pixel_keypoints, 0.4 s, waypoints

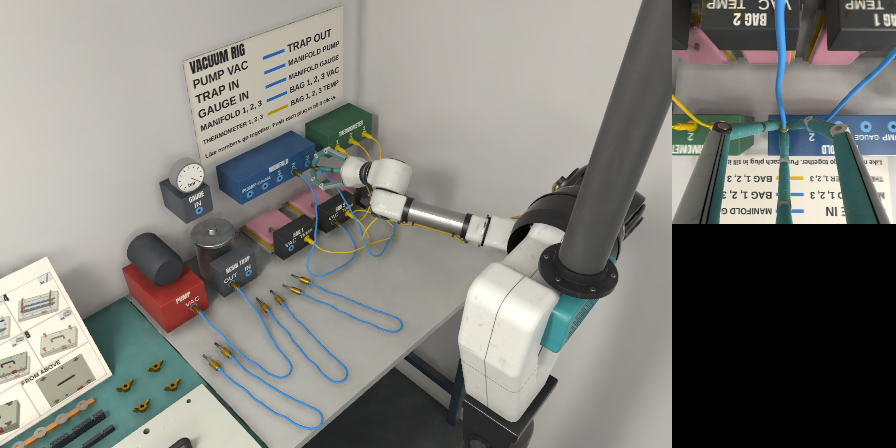R -54 -153 1593, -65 -14 75, -75 -5 -66, 9, tips 0 -12 197, 9 6 198, -9 6 197. Base. Camera 1101, 0 -77 -64

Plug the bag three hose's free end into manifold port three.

R506418505485415509469411499t500526490i467478481m531480483 B500500500
